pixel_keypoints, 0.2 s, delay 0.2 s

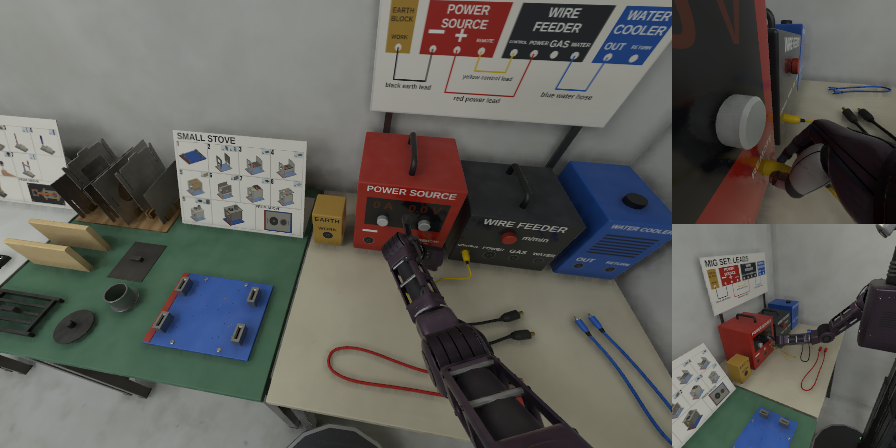R 262 79 791, 12 6 99, 96 23 -14, 4, tips 13 28 104, 13 51 105, 5 38 53, -8 36 47, -19 35 43. Base. Head 7 48. Camera 701, 0 -67 -75

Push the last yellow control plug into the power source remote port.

R599545499586541499592542500t507520492i504480491m500500501r500500500l500500500 B500500500
